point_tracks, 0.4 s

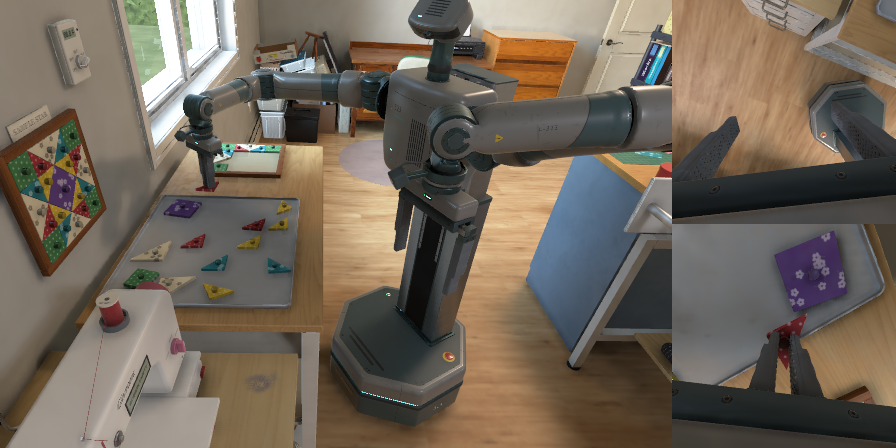R -428 -138 1371, -5 83 56, -78 -38 49, 14. L 163 75 754, -5 83 56, -51 -50 70, 128. Base. Camera 1594, 5 -83 -56
0: (203.4, 149.0, 1.304)
1: (211.3, 183.7, 1.362)
2: (204.9, 180.3, 1.379)
10: (434.4, 208.7, 0.686)
11: (397.9, 242.0, 0.805)
12: (450.9, 287.8, 0.702)
base: (0.000, 0.000, 0.000)

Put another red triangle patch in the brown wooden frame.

0: (210.8, 134.5, 1.406)
1: (217.4, 167.0, 1.467)
2: (212.4, 164.8, 1.480)
10: (434.4, 208.5, 0.687)
11: (397.8, 241.9, 0.805)
12: (450.8, 287.6, 0.702)
